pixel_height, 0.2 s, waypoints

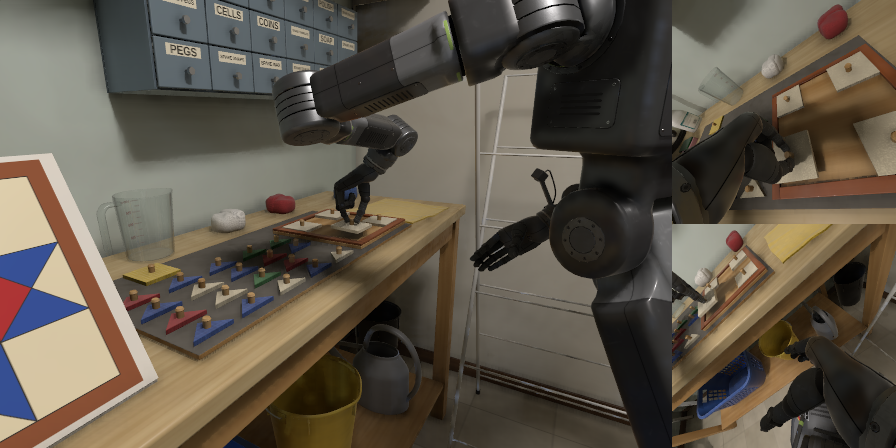R 355 314 862, -71 45 -54, -36 42 83, 96, tips 15 -12 123, 21 106 124, 4 106 125, -13 107 122, -28 104 102. L 36 239 939, 0 100 0, 97 0 -26, 1, tips 15 -35 124, 16 -59 125, 7 -44 69, -10 -40 61, -21 -40 55. Base. Camera 305, 0 26 97, 100 1 0

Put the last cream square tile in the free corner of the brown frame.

L351219060500500500499t501495499i500504499m500500500r500499499l500500500 B500500500
